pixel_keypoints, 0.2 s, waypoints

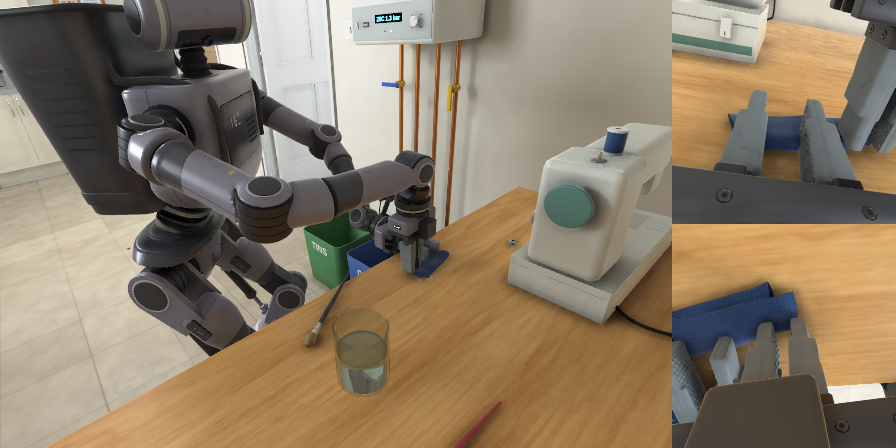R 158 83 807, 8 88 47, -71 37 -59, 12. L 203 56 847, 63 34 -70, -77 35 -53, 28. Camera 1227, -7 -89 -46

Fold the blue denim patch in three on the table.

R576458475 L549492495576531486599510506
